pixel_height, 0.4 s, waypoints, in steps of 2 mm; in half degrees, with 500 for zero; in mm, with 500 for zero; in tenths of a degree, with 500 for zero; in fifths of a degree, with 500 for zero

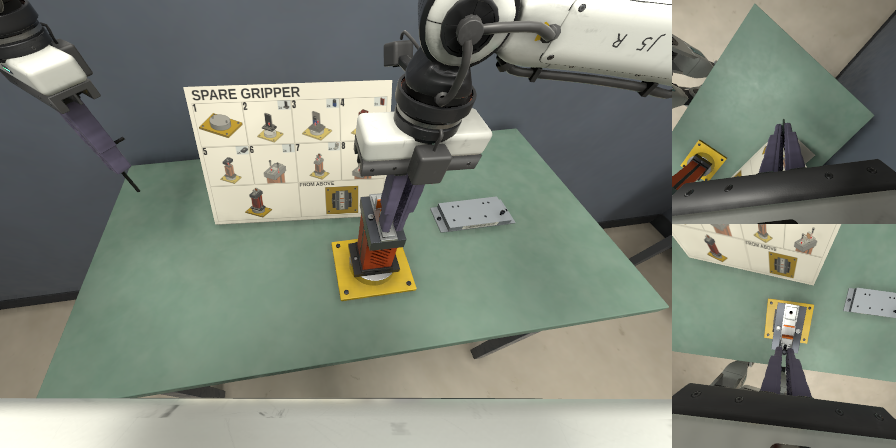R 83 332 244, -4 100 0, 99 4 13, 9. L -349 302 337, 0 100 0, -83 0 55, 4. Base. Head 0 54. Camera 1358, 0 81 58, 100 0 0

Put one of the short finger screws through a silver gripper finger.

R391221510500500499492 L115161528500500500496 B500500500 E500500
